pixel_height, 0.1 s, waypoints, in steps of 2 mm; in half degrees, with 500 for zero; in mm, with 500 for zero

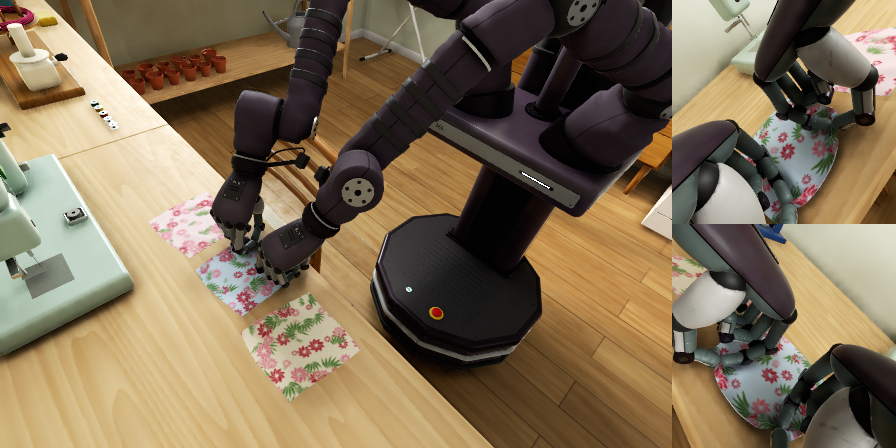R -123 572 480, 5 100 -2, -36 0 -93, 0, tips 17 32 122, 18 46 123, 7 37 68, -9 35 60, -23 35 54. L -53 579 420, -2 100 4, 93 0 36, 0, tips 17 -32 122, 18 -45 122, 7 -35 71, -9 -34 62, -22 -34 56. Camera 1335, 5 72 69, 100 -7 0

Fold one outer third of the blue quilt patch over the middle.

R248241389506500494500t500505498i501496498m500500500r500499500l500500500 L283269388506501494500t500495499i500504499m500499497r500499497l500499498
